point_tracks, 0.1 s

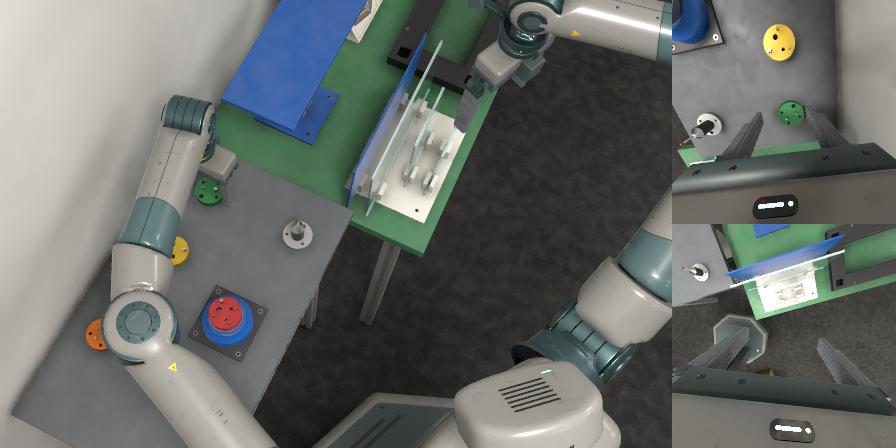R 259 -205 1250, -5 37 93, 75 -59 28, 128. L -242 -66 1418, -4 37 93, -89 -44 14, 80. Base. Camera 1373, 5 -37 -93
0: (509.6, 58.5, 1.138)
1: (458.9, 124.5, 1.229)
2: (520.8, 75.6, 1.270)
10: (199.0, 159.3, 1.307)
11: (184.2, 176.7, 1.425)
12: (229.9, 199.5, 1.411)
base: (0.000, 0.000, 0.000)

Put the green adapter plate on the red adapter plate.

0: (509.6, 58.5, 1.138)
1: (458.8, 124.6, 1.229)
2: (520.7, 75.8, 1.270)
10: (198.7, 154.5, 1.331)
11: (183.3, 172.2, 1.448)
12: (229.4, 193.0, 1.437)
